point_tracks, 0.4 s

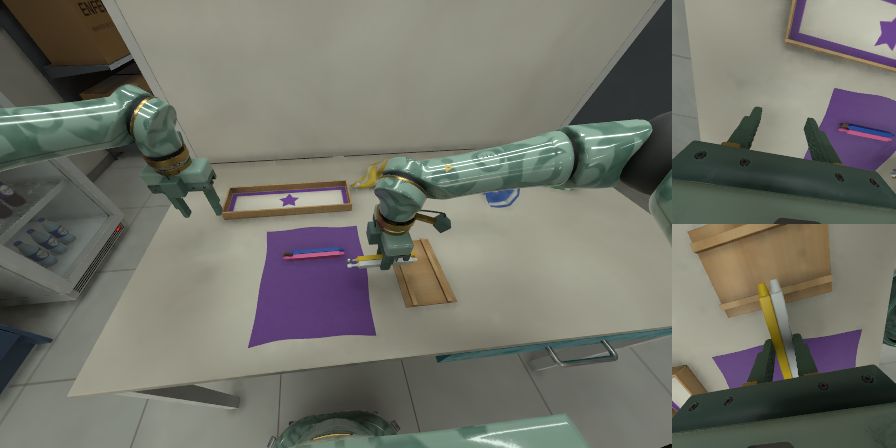R 107 78 512, 1 66 75, 10 75 -66, 26. L -306 -31 519, 0 66 75, 100 -7 7, 60. Base. Head -6 49. Camera 1309, 0 -66 -75
0: (392.4, 222.1, 0.422)
1: (380.3, 249.1, 0.527)
2: (385.0, 266.3, 0.497)
10: (173.1, 164.5, 0.428)
11: (219.1, 208.1, 0.521)
12: (182.9, 210.4, 0.516)
base: (0.000, 0.000, 0.000)
head: (-0.097, 0.850)

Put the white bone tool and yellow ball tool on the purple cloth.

0: (348.7, 211.8, 0.436)
1: (345.2, 240.7, 0.539)
2: (347.5, 255.3, 0.512)
10: (173.0, 164.7, 0.428)
11: (219.0, 208.2, 0.521)
12: (182.9, 210.5, 0.516)
